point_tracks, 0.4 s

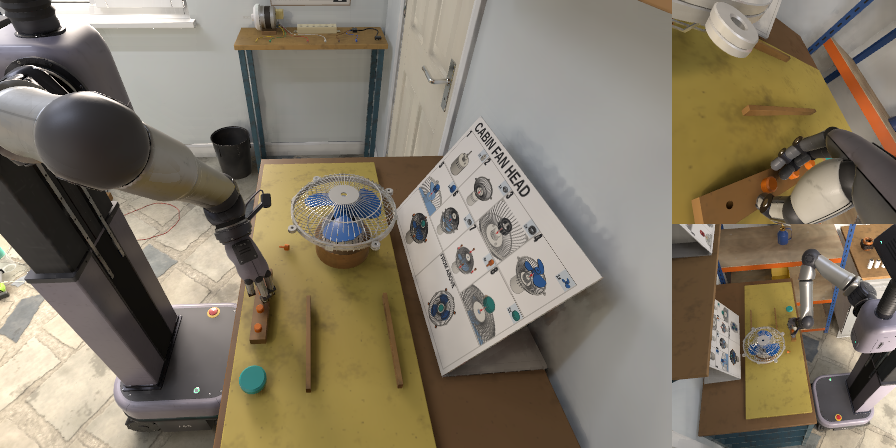R -144 124 711, -1 72 70, 54 59 -60, 24, tips 13 21 104, 19 58 105, 6 58 105, -8 34 55. Base. Camera 630, 1 -72 -69
0: (251.3, 244.9, 0.628)
1: (255.9, 279.2, 0.724)
2: (265.5, 295.0, 0.698)
3: (0.013, 0.021, 0.104)
4: (0.019, 0.058, 0.105)
5: (0.006, 0.058, 0.105)
6: (-0.008, 0.034, 0.055)
base: (0.000, 0.000, 0.000)

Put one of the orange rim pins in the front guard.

0: (251.4, 245.8, 0.629)
1: (257.0, 281.2, 0.723)
2: (264.8, 294.2, 0.701)
3: (0.013, 0.025, 0.104)
4: (0.019, 0.054, 0.105)
5: (0.006, 0.054, 0.105)
